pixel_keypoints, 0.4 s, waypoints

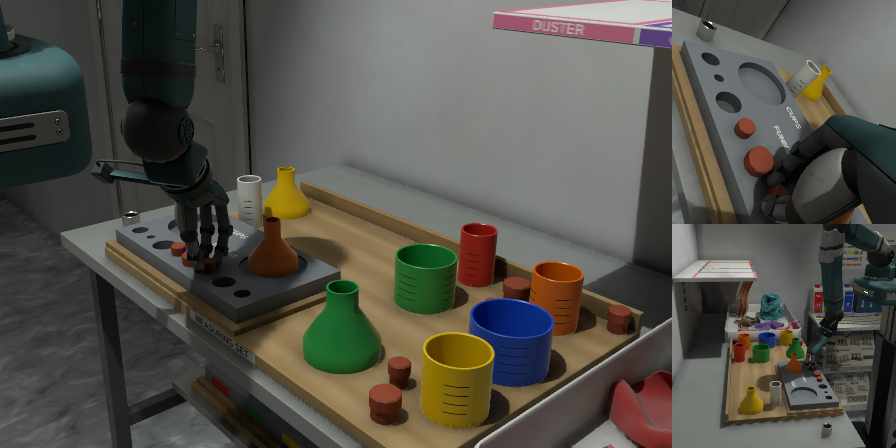R -177 47 991, -1 93 36, 33 -34 88, 10, tips 15 33 124, 21 55 125, 4 60 125. Base. Camera 477, 1 -93 -37

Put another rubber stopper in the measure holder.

R364424500362558498375543502t500497500i500503500m500503500 B500500500
